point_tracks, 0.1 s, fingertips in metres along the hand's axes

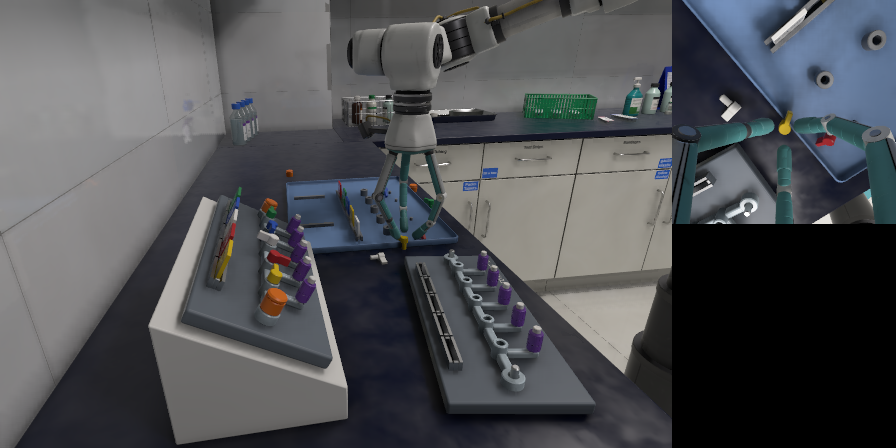R 123 11 723, 2 92 39, 88 -20 43, 24, tips 0 -18 200, 16 9 199, -16 9 200. Base. Camera 326, -2 -92 -38
0: (408.1, 162.8, 0.676)
1: (394.6, 232.1, 0.713)
2: (414.6, 227.0, 0.732)
3 thumb: (0.000, -0.018, 0.200)
4 index: (0.016, 0.009, 0.199)
5 middle: (-0.016, 0.009, 0.200)
base: (0.000, 0.000, 0.000)

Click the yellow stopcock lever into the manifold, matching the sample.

0: (407.8, 170.8, 0.683)
1: (394.4, 239.0, 0.719)
2: (414.1, 233.8, 0.738)
3 thumb: (0.000, -0.019, 0.200)
5 middle: (-0.016, 0.009, 0.199)
